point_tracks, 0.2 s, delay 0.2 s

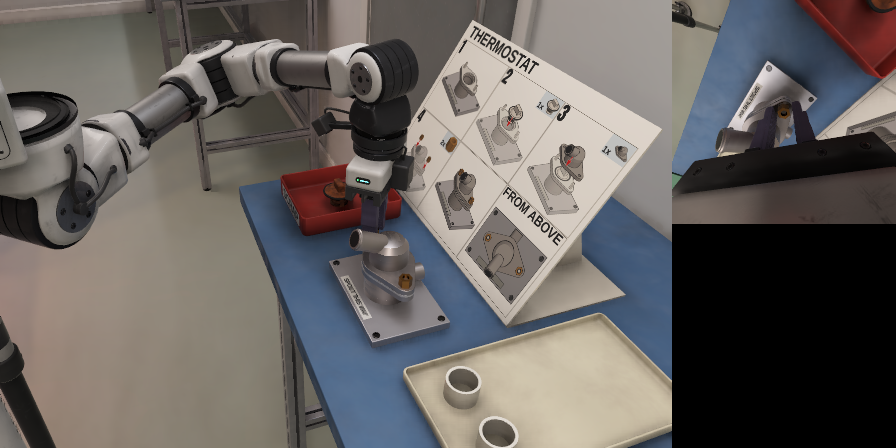R 52 4 826, -1 81 59, 37 -54 76, 23. Camera 568, 0 -81 -58
0: (377.2, 149.2, 0.756)
1: (367.4, 234.4, 0.810)
2: (377.5, 217.3, 0.843)

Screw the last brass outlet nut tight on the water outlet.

0: (377.2, 148.9, 0.757)
1: (379.1, 234.5, 0.810)
2: (366.2, 217.2, 0.843)
